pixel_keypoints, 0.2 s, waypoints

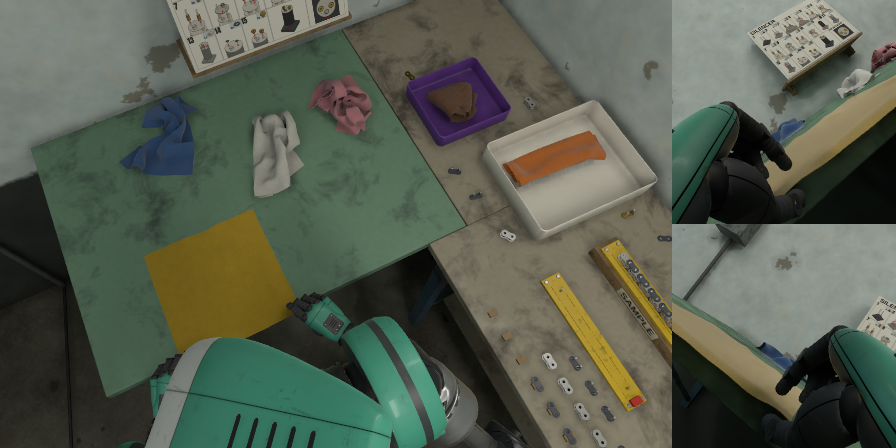R -97 204 1233, -65 -16 75, -52 -62 -58, 10, tips 15 29 124, 15 64 125, 6 43 73, -10 40 65, -21 39 59. L -333 310 1188, 5 -45 89, -4 89 45, 9, tips 15 -30 124, 15 -65 125, 6 -44 73, -10 -40 65, -21 -39 59. Base. Camera 2042, 0 -39 -92

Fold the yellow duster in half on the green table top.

R490650499461631497456623500t500503500i500496500m500500502r500500501l500500500 L336762499354708498353697500t500497500i500503500m500500502r500501501l500500500 B500500500
